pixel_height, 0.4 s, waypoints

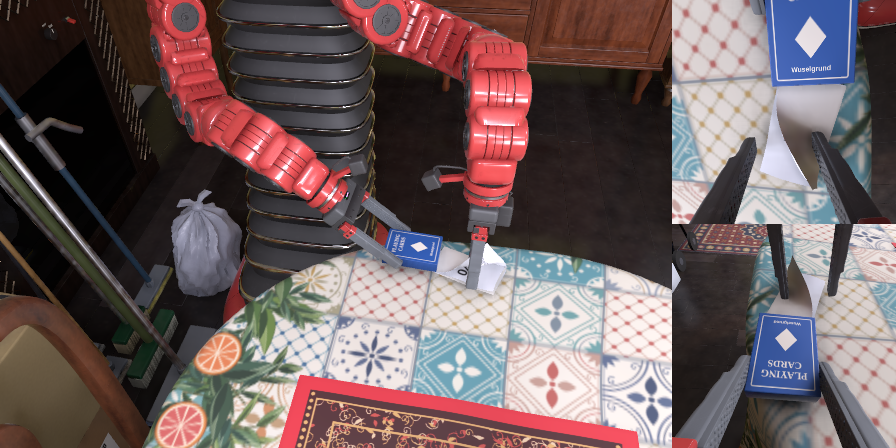R 74 699 652, 76 62 -22, -27 0 -96, 65. L 189 696 592, -3 98 -17, 24 18 95, 55. Camera 717, -3 70 71, 100 5 0

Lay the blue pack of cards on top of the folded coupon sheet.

R400244023500508501490 L473261027462500510501
